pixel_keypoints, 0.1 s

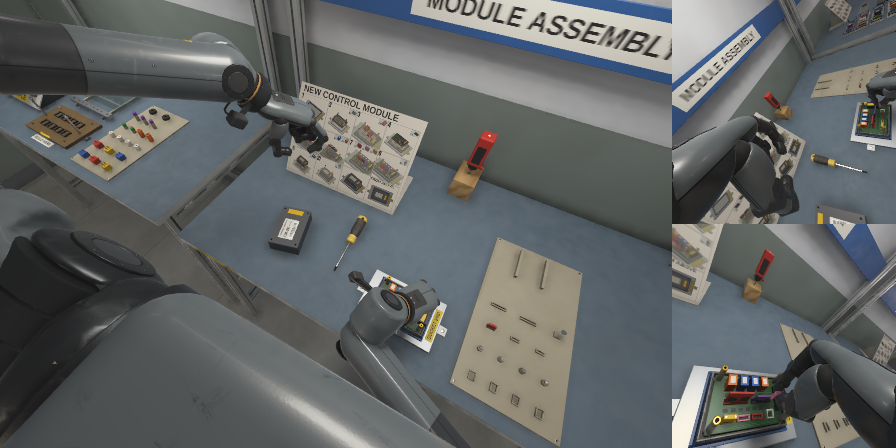R 172 186 690, 8 48 87, 88 -44 16, 0, tips 14 39 122, 24 51 125, 6 45 64, -14 43 57. L -76 -150 616, 0 57 82, -93 29 -20, 16, tips 18 -24 108, 26 -69 109, 6 -44 75, -13 -40 67. Base. Head 29 56. Camera 1649, 0 -56 -83

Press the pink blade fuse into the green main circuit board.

R568595523558621519567613520t510519492i498479489m500500500r500499500 L456313499453395498473387500t500500500i500501500m500500500r500500500 B500500500 E499500
